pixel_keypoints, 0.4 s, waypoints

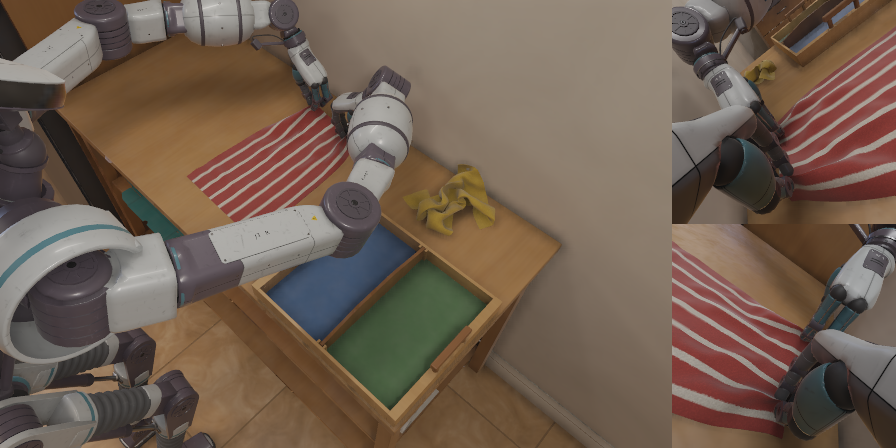R 33 -255 1538, 1 59 81, -71 -57 42, 0, tips 22 50 151, 29 70 153, 6 68 153. L -68 -354 1567, 4 56 83, -71 -57 42, 0, tips 23 -52 151, 30 -72 154, 6 -69 153. Base. Camera 1114, -1 -59 -81

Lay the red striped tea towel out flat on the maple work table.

R511316497513367498508361498t503523490i500483493m500495498 L472267500472313501479320499t501485495i500514495m500504498 B500500500
